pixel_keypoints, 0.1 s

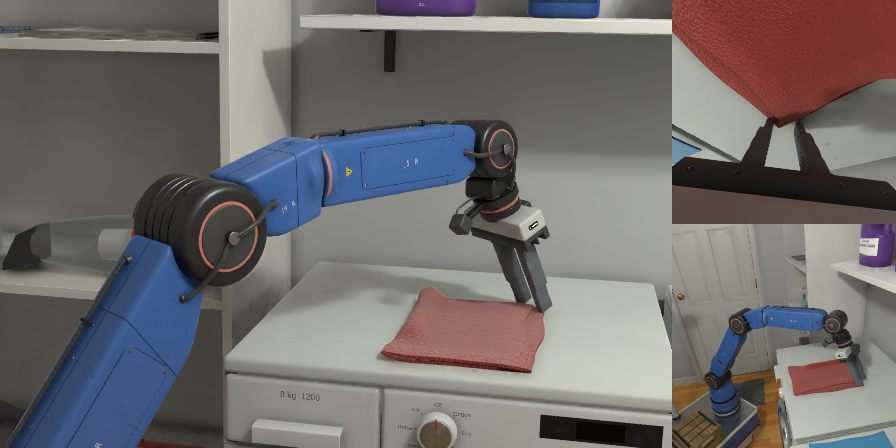R 309 117 1607, 37 83 41, -52 -18 83, 36. Camera 1319, 1 -98 -21

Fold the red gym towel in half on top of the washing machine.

R673515500706615502684604498
